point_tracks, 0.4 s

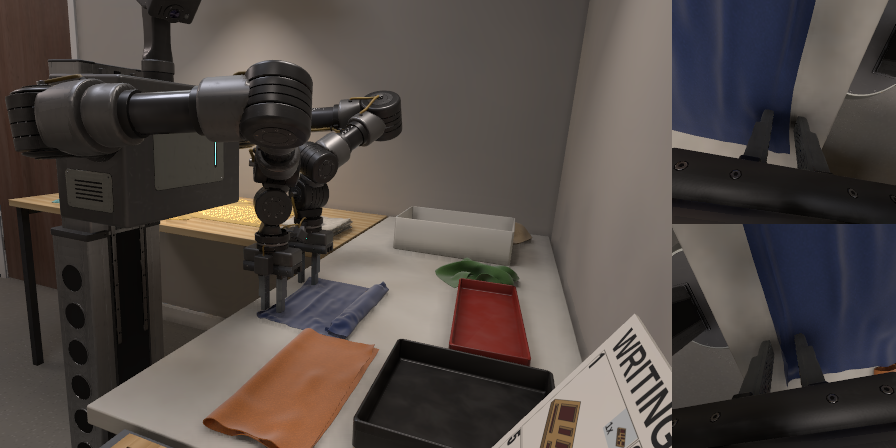R -130 166 920, -2 98 20, 93 10 -37, 25. L -68 132 1085, -2 98 21, -93 -10 36, 25. Base. Camera 1161, 5 -97 -22
0: (271.6, 247.2, 0.896)
1: (262.5, 301.7, 0.929)
2: (281.6, 305.3, 0.912)
10: (307.4, 229.4, 1.060)
11: (298.7, 276.1, 1.094)
12: (315.4, 278.8, 1.077)
base: (0.000, 0.000, 0.000)

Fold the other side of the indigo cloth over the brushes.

0: (272.9, 247.9, 0.895)
1: (265.5, 302.7, 0.927)
2: (281.2, 305.7, 0.913)
10: (308.4, 230.7, 1.061)
11: (301.2, 277.8, 1.092)
12: (315.0, 279.9, 1.079)
